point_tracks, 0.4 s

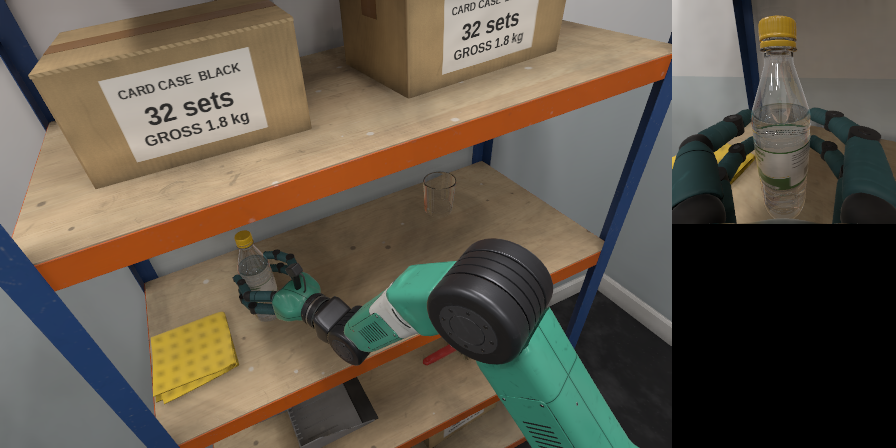R -156 98 835, -76 -34 56, 64 -54 54, 60, tips 18 -41 146, 18 35 147, -18 35 147, -18 -39 147. Camera 691, -12 -77 -62
0: (299.4, 299.1, 0.768)
1: (241.1, 285.1, 0.813)
2: (271.2, 260.7, 0.857)
3: (0.018, -0.041, 0.146)
4: (0.018, 0.035, 0.147)
5: (-0.018, 0.035, 0.147)
6: (-0.018, -0.039, 0.147)

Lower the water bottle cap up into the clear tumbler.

0: (299.4, 299.1, 0.768)
1: (245.1, 281.8, 0.819)
2: (267.5, 263.6, 0.851)
3: (0.018, -0.017, 0.141)
4: (0.018, 0.000, 0.134)
5: (-0.018, 0.000, 0.134)
6: (-0.018, -0.005, 0.136)
